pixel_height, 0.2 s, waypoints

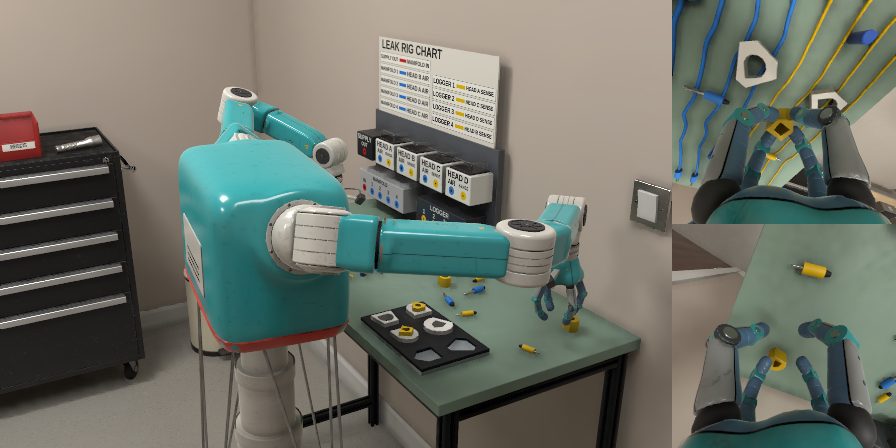R 436 688 1318, 2 100 2, -23 -1 97, 46, tips 0 -30 123, 30 0 123, 0 30 123, -30 0 123. L -23 682 1775, 0 100 0, 21 0 -98, 25, tips 0 18 122, 16 0 122, 0 -20 122, -16 0 123. Base. Camera 752, -1 35 94, 100 2 0

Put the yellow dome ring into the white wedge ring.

R565308059500490499499t500500500i500500500m500500501r500500500 L346239070500512500485t500490495i485500492m500516493r516500491 B500500500
